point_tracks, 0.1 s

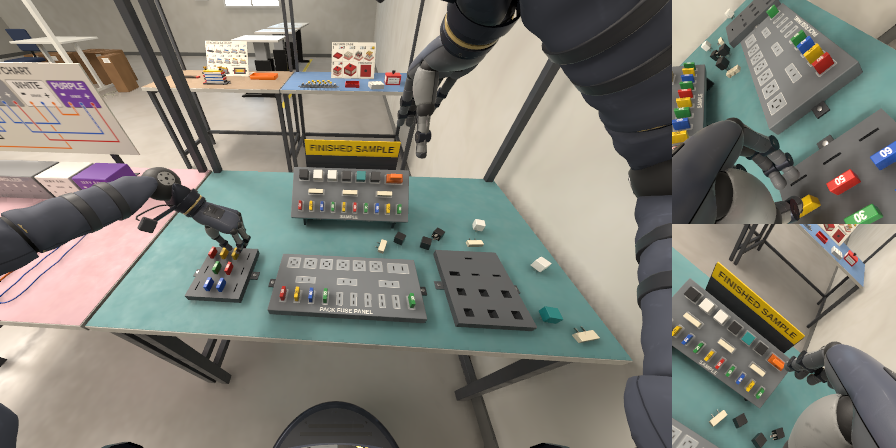R 124 -148 364, 0 71 71, 0 -71 71, 96, tips 15 -12 123, 21 106 124, 4 106 125, -13 107 122, -28 104 102. L -281 64 617, 0 71 71, -100 -4 4, 12, tips 15 -33 124, 24 -60 125, 7 -60 125, -10 -40 66, -22 -39 59. Base. Head 0 45. Camera 552, 0 -71 -71
0: (434.4, 35.9, 0.279)
1: (420.8, 148.6, 0.323)
2: (403.5, 118.3, 0.405)
3: (0.015, -0.012, 0.123)
4: (0.021, 0.106, 0.124)
5: (0.004, 0.106, 0.125)
6: (-0.013, 0.107, 0.122)
7: (-0.028, 0.104, 0.102)
10: (216.6, 214.3, 0.532)
11: (227.3, 246.0, 0.618)
12: (238.7, 246.5, 0.616)
13: (0.015, -0.033, 0.124)
14: (0.024, -0.060, 0.125)
15: (0.007, -0.060, 0.125)
16: (-0.010, -0.040, 0.066)
17: (-0.022, -0.039, 0.059)
base: (0.000, 0.000, 0.000)
head: (0.002, 0.786)

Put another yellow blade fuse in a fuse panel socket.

0: (434.8, 35.9, 0.279)
1: (421.2, 148.6, 0.323)
2: (403.8, 118.3, 0.405)
10: (214.8, 214.0, 0.538)
11: (225.4, 245.3, 0.624)
12: (236.8, 245.8, 0.623)
16: (-0.010, -0.040, 0.065)
17: (-0.021, -0.039, 0.059)
